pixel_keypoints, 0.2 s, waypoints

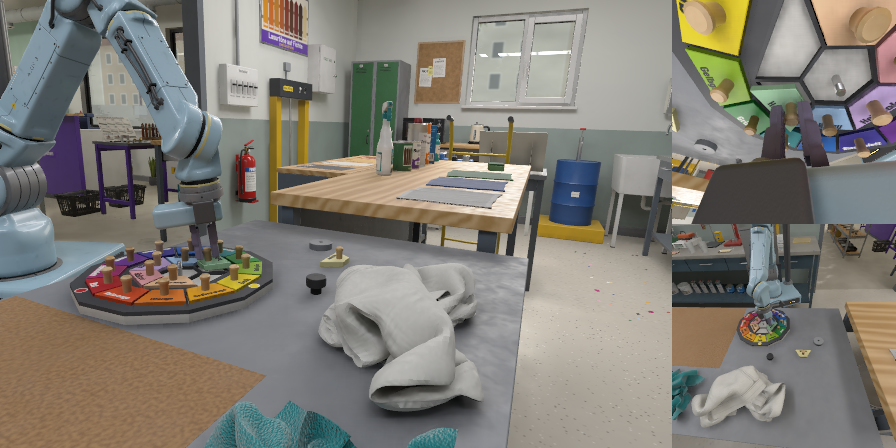R -213 44 732, 7 95 30, -95 16 -28, 14. Base. Camera 268, 3 -97 -23

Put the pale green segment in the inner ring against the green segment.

R362436501383536499366542501 B500500500
